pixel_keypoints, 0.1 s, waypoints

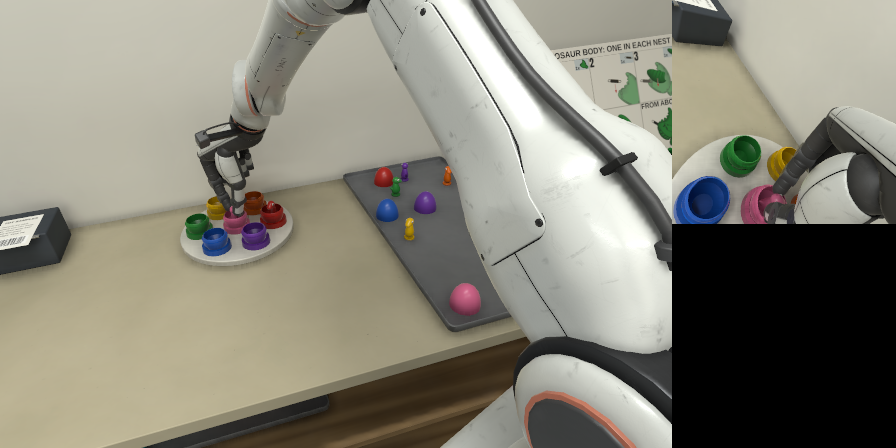R -217 -41 912, 6 84 54, -72 -34 61, 1, tips 21 49 177, 23 80 179, 9 63 94, -14 59 84, -30 58 76. Base. Camera 521, -6 -84 -55

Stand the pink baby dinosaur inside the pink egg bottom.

R384391501399472503394468499t501500500i500499500m500500500r500500500l500500501 B500500500
